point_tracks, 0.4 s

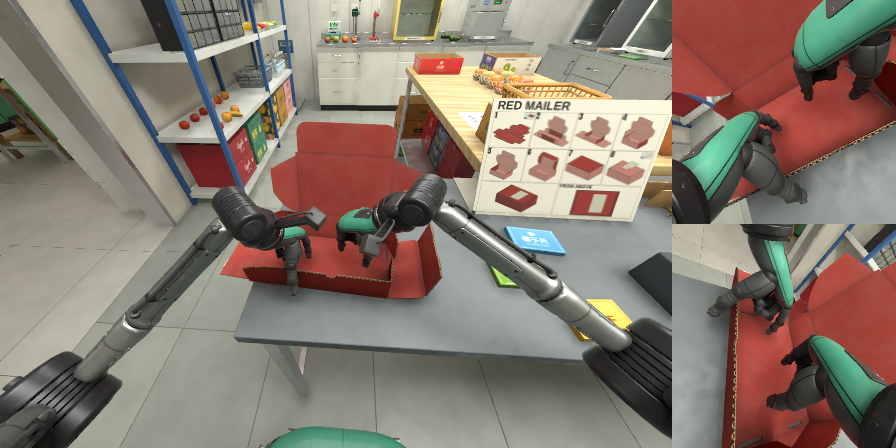R 37 65 500, 1 72 70, -76 -45 47, 36, tips 15 11 127, 16 80 129, 7 44 64, -10 42 57, -22 41 52. L -74 100 491, 15 86 48, -15 50 -85, 69, tips 15 12 123, 15 -101 123, 6 -44 74, -10 -40 66, -21 -39 60. Base. Head 4 32. Camera 442, -1 -71 -70
0: (354.6, 211.8, 0.416)
1: (362.0, 258.8, 0.486)
2: (342.1, 245.9, 0.513)
3: (0.015, 0.011, 0.127)
4: (0.016, 0.080, 0.129)
5: (0.007, 0.044, 0.064)
6: (-0.010, 0.042, 0.057)
7: (-0.022, 0.041, 0.052)
10: (287.2, 221.1, 0.433)
11: (295.2, 283.4, 0.453)
12: (306.4, 255.8, 0.529)
13: (0.015, 0.012, 0.123)
14: (0.015, -0.101, 0.123)
15: (0.006, -0.044, 0.074)
16: (-0.010, -0.040, 0.066)
17: (-0.021, -0.039, 0.060)
base: (0.000, 0.000, 0.000)
head: (0.069, 0.565)

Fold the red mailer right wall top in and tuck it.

0: (354.3, 214.1, 0.424)
1: (366.4, 263.0, 0.488)
2: (337.8, 244.5, 0.527)
3: (0.015, -0.006, 0.124)
4: (0.015, 0.100, 0.125)
5: (0.006, 0.043, 0.074)
6: (-0.010, 0.040, 0.064)
7: (-0.021, 0.039, 0.059)
10: (289.8, 225.5, 0.451)
11: (296.1, 286.6, 0.464)
12: (307.0, 261.6, 0.540)
13: (0.015, 0.008, 0.123)
14: (0.019, -0.102, 0.124)
15: (0.006, -0.044, 0.075)
head: (0.067, 0.567)
